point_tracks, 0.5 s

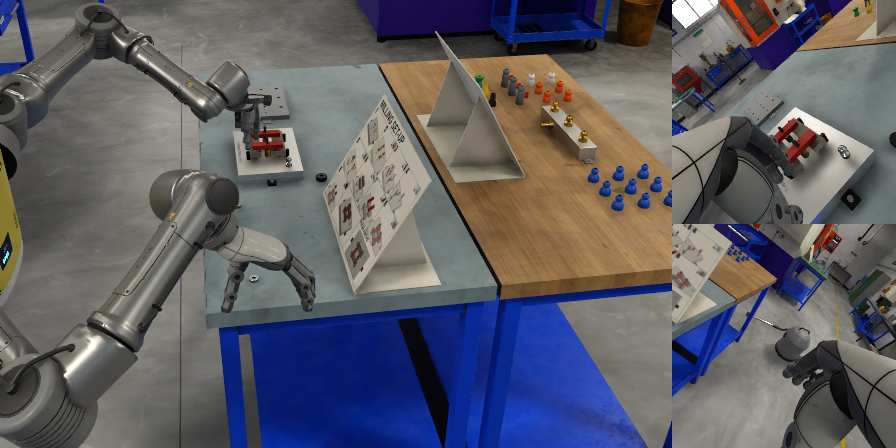R -110 117 1247, -1 84 54, 99 -8 14, 104, tips 9 -10 133, 25 112 135, 7 113 135, -11 113 131. L -215 -214 1998, 1 82 57, -8 57 -82, 33, tips 14 -26 135, 26 -75 136, 7 -75 135, -10 -43 70. Base. Camera 1035, 0 -84 -54
0: (261.5, 234.1, 1.182)
1: (225.2, 301.3, 1.239)
2: (303.8, 294.0, 1.256)
3: (0.009, -0.010, 0.133)
4: (0.025, 0.112, 0.135)
5: (0.007, 0.113, 0.135)
6: (-0.011, 0.113, 0.131)
10: (246.1, 94.7, 1.929)
11: (247.7, 143.3, 1.977)
12: (251.3, 133.0, 2.020)
13: (0.014, -0.026, 0.135)
14: (0.026, -0.075, 0.136)
15: (0.007, -0.075, 0.135)
16: (-0.010, -0.043, 0.070)
base: (0.000, 0.000, 0.000)

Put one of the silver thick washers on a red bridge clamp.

0: (261.8, 234.2, 1.182)
1: (225.5, 301.4, 1.239)
2: (304.1, 294.1, 1.256)
10: (229.9, 127.6, 1.860)
11: (228.7, 177.2, 1.906)
12: (238.6, 166.9, 1.948)
13: (0.015, -0.026, 0.135)
